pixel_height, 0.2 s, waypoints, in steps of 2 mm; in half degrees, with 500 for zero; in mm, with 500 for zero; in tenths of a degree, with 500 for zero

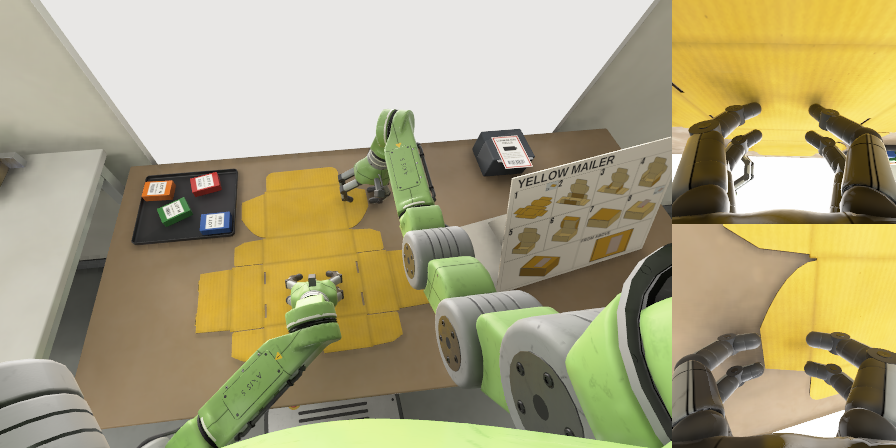R 63 747 516, -26 97 -3, -96 -26 -11, 44, tips 18 -30 130, 18 30 131, -18 30 131, -18 -31 130. L -49 734 261, -5 82 57, -99 1 -10, 52, tips 18 35 146, 18 -33 146, -18 -35 147, -18 35 147. Base. Camera 1502, 0 87 50, 100 0 0

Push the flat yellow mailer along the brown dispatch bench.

R359196375500499500501t500499501i500501500m500501500r500500500 L313285378499500501509t501503501i500496501m500499500r500501500
